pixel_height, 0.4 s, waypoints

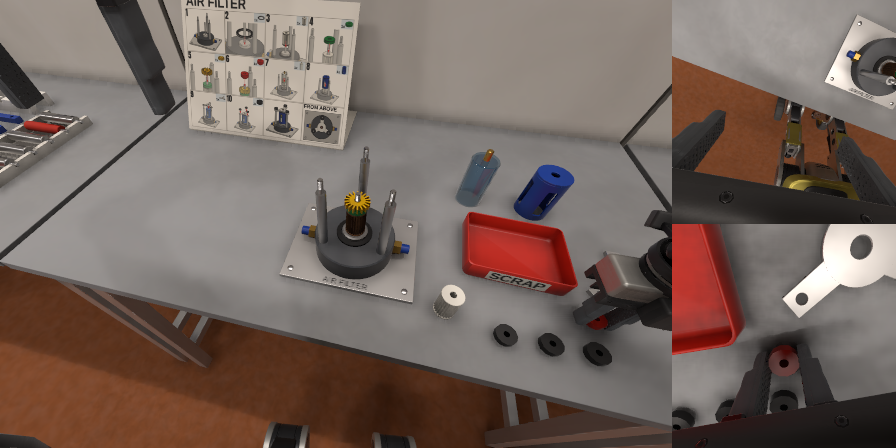R 382 408 162, 0 100 0, 98 0 -22, 27. L -204 110 233, 0 100 0, 100 0 -9, 110. Base. Head 5 50. Camera 424, 0 77 64, 100 0 0

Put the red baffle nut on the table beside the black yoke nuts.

R595318014500500500490 B500500500 E500499
